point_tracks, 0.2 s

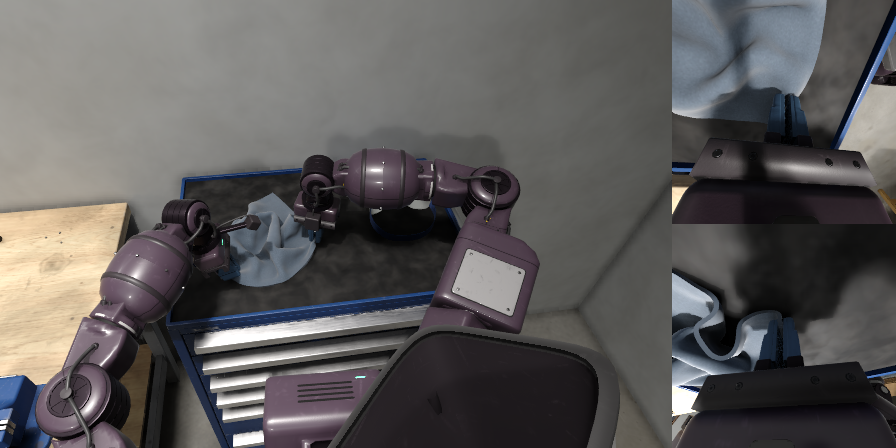R -46 22 1062, -5 70 72, 97 20 -12, 4. L -227 101 969, 30 65 70, 15 69 -70, 4. Camera 805, 3 -69 -72
0: (316.7, 194.3, 0.976)
1: (310.6, 231.2, 1.064)
2: (320.6, 233.2, 1.061)
10: (200.3, 235.0, 0.885)
11: (228.9, 274.5, 0.961)
12: (229.1, 265.8, 0.978)

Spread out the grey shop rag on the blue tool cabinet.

0: (319.7, 181.8, 0.951)
1: (312.6, 219.6, 1.040)
2: (321.1, 221.3, 1.038)
10: (202.4, 218.6, 0.858)
11: (232.6, 260.4, 0.933)
12: (231.3, 254.0, 0.948)
